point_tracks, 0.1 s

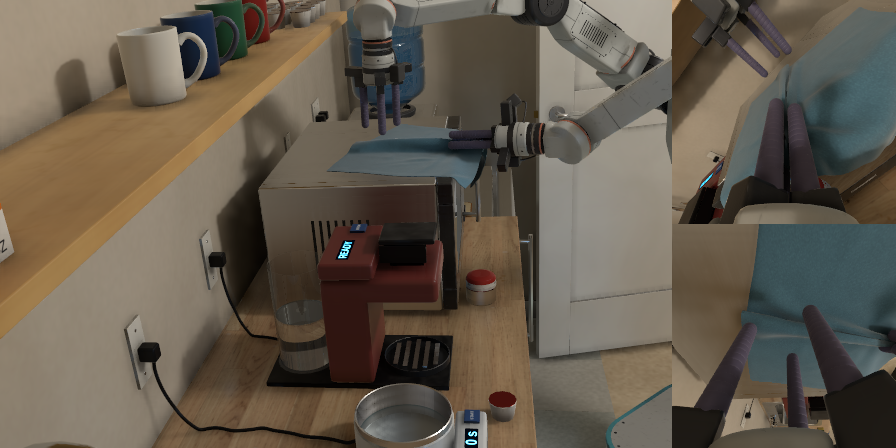R 100 -218 1685, 7 91 40, 87 -26 43, 64. L 250 -176 1619, -89 -3 45, 44 13 89, 9. Camera 793, -10 -92 -38
0: (377.6, 69.2, 1.637)
1: (364.2, 127.4, 1.667)
2: (396.4, 119.7, 1.703)
10: (510.5, 138.4, 1.566)
11: (455.8, 141.1, 1.632)
12: (451.7, 138.1, 1.607)

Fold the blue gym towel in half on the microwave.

0: (377.1, 74.9, 1.649)
1: (360.0, 131.5, 1.685)
2: (395.4, 125.3, 1.715)
10: (510.4, 138.4, 1.566)
11: (455.4, 140.9, 1.631)
12: (451.9, 138.4, 1.609)
